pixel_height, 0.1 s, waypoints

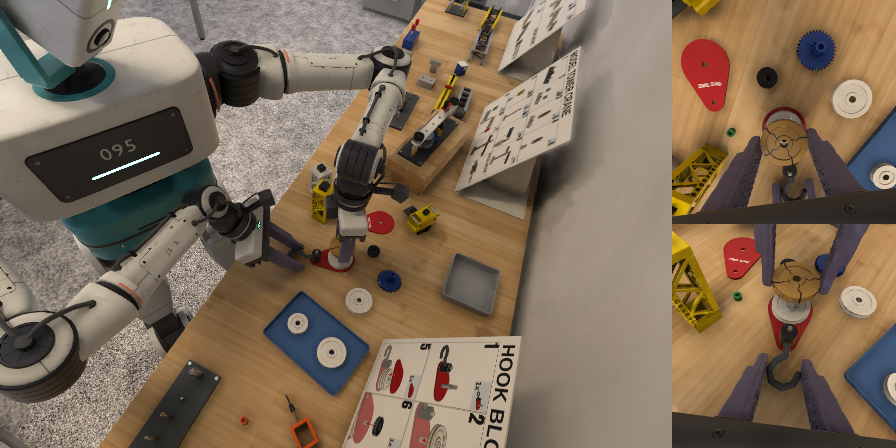R -33 706 378, 60 79 5, 8 0 -100, 42. L 66 657 387, 0 100 0, 8 0 -100, 57. Base. Camera 725, 6 83 56, 100 -8 0

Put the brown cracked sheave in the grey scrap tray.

R296256020500500500492 L342243072500500500496 B500500500
